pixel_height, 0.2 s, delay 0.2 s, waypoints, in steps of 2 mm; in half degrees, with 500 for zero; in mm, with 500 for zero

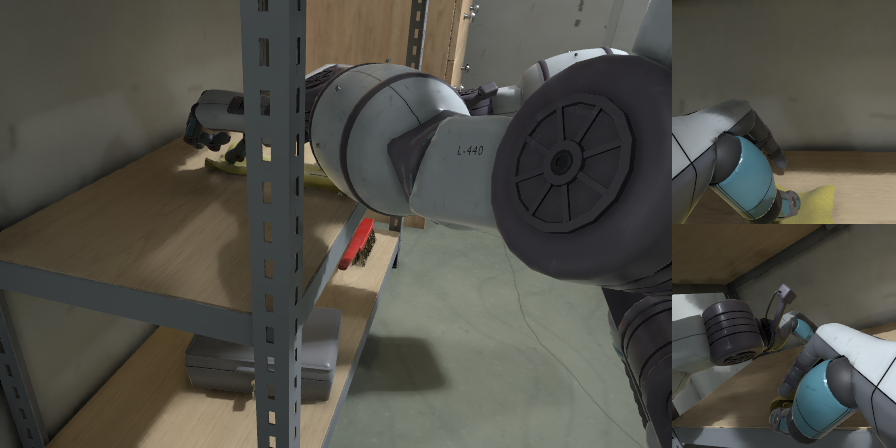R 50 273 718, -42 47 -78, -90 -33 28, 7, tips 21 39 153, 23 77 155, 9 55 92. L -184 275 795, -37 74 56, 91 40 7, 19, tips 21 -30 153, 23 -85 154, 9 -54 93. Camera 757, 2 45 89, 100 -4 0

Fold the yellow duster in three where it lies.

R373156251514491494508t500494500i499506500m500500500 L215148240499500501503t498503500i500500500m500500500
